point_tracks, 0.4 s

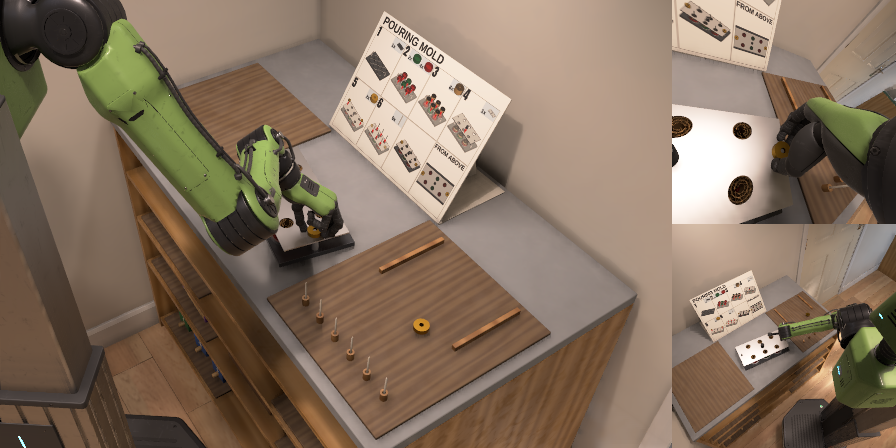R -40 8 1507, -5 72 69, 99 14 -8, 28, tips 15 23 124, 24 66 124, 6 66 124, -10 40 59. Base. Camera 1120, 1 -72 -69
0: (316.8, 181.3, 1.424)
1: (303.2, 225.6, 1.509)
2: (326.9, 228.8, 1.505)
3: (0.015, 0.023, 0.124)
4: (0.024, 0.066, 0.124)
5: (0.006, 0.066, 0.124)
6: (-0.010, 0.040, 0.059)
base: (0.000, 0.000, 0.000)

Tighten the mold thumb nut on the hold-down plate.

0: (314.7, 181.1, 1.425)
1: (302.3, 233.0, 1.495)
2: (326.1, 221.9, 1.520)
3: (0.015, 0.020, 0.124)
4: (0.024, 0.072, 0.125)
5: (0.006, 0.072, 0.125)
6: (-0.010, 0.040, 0.064)
